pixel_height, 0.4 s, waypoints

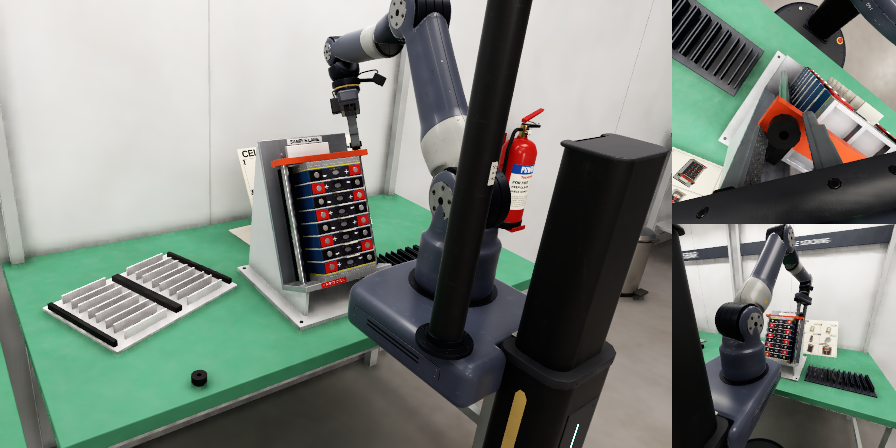R 77 349 1321, 24 91 -33, -7 -33 -94, 38. Base. Camera 704, 3 40 92, 100 -8 0

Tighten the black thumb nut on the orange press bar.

R354141355475407534500 B500500500
